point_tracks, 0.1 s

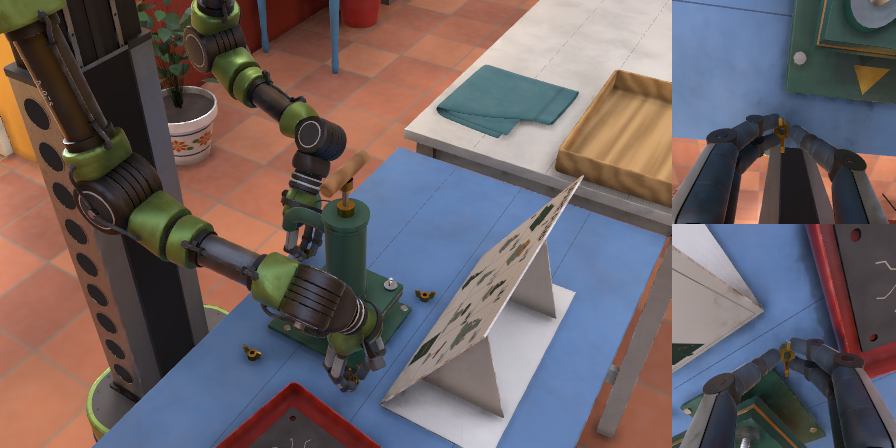R 31 249 1154, 1 76 65, -86 33 -38, 7, tips 0 -12 144, 12 13 146, -12 11 146. L -63 53 1395, 1 77 64, -53 55 -64, 7, tips 0 13 145, 12 -12 146, -12 -10 146. Base. Camera 1737, -1 -76 -64
0: (354.4, 325.7, 1.076)
1: (361.0, 371.2, 1.159)
2: (347.2, 378.0, 1.149)
3: (0.000, -0.012, 0.144)
4: (0.012, 0.013, 0.146)
5: (-0.012, 0.011, 0.146)
10: (300.8, 202.1, 1.318)
11: (299.8, 253.4, 1.387)
12: (307.3, 245.7, 1.404)
13: (0.000, 0.013, 0.145)
14: (0.012, -0.012, 0.146)
15: (-0.012, -0.010, 0.146)
base: (0.000, 0.000, 0.000)

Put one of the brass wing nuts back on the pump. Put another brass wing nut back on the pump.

0: (350.8, 302.3, 1.068)
1: (355.5, 350.2, 1.150)
2: (346.2, 356.4, 1.141)
3: (0.000, -0.004, 0.142)
4: (0.012, 0.006, 0.144)
5: (-0.012, 0.004, 0.144)
10: (311.9, 195.8, 1.283)
11: (310.5, 248.2, 1.353)
12: (316.3, 242.4, 1.366)
13: (0.000, 0.001, 0.139)
14: (0.012, -0.002, 0.142)
15: (-0.012, -0.001, 0.142)
